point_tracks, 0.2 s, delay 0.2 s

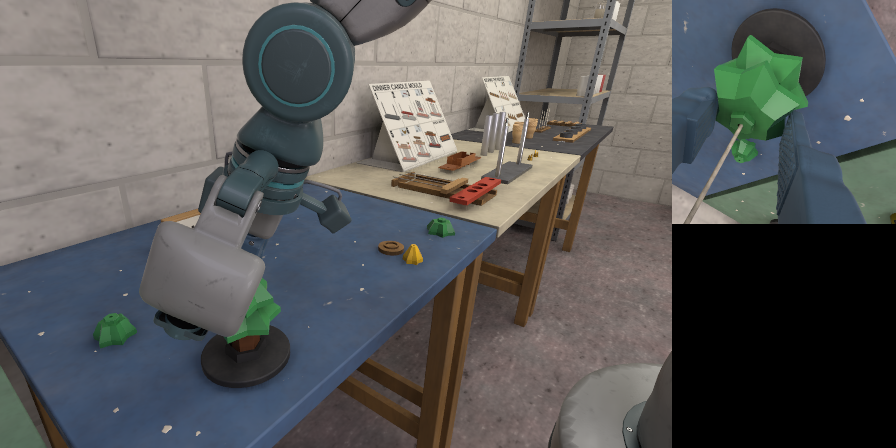R -114 79 401, -37 80 48, -12 47 -87, 51. Camera 1125, 1 -92 -38
0: (255.9, 203.8, 0.344)
1: (236.3, 278.5, 0.432)
2: (211.3, 322.7, 0.371)

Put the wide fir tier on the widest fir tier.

0: (253.4, 207.0, 0.343)
1: (234.8, 282.0, 0.430)
2: (209.9, 324.1, 0.372)
